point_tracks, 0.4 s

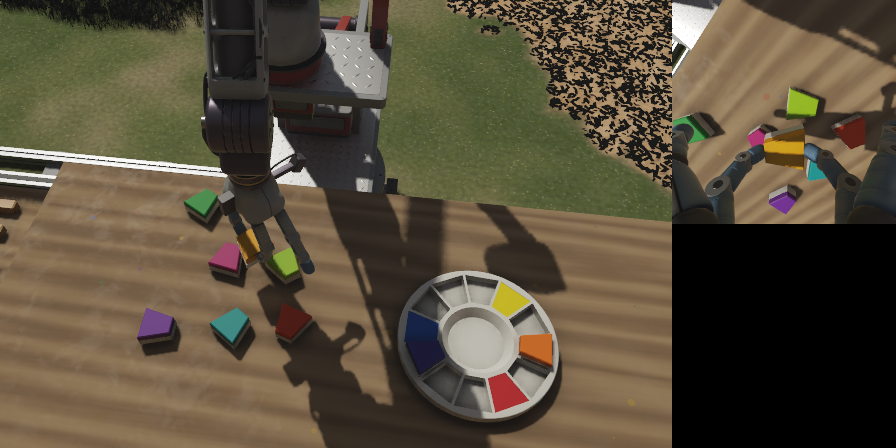R -121 18 947, -1 58 82, 62 64 -45, 126, tips 18 -98 131, 18 104 128, -18 29 148, -18 -29 147. Camera 1716, 0 -58 -82
0: (251.5, 187.3, 0.849)
1: (235.0, 205.6, 0.980)
2: (286.4, 265.0, 0.914)
3: (0.018, -0.098, 0.131)
4: (0.018, 0.104, 0.128)
5: (-0.018, 0.029, 0.148)
6: (-0.018, -0.029, 0.147)

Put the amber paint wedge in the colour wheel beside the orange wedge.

0: (312.0, 198.2, 0.834)
1: (279.2, 222.1, 0.958)
2: (352.2, 268.5, 0.907)
3: (0.018, -0.098, 0.132)
5: (-0.018, 0.015, 0.145)
6: (-0.018, -0.015, 0.143)
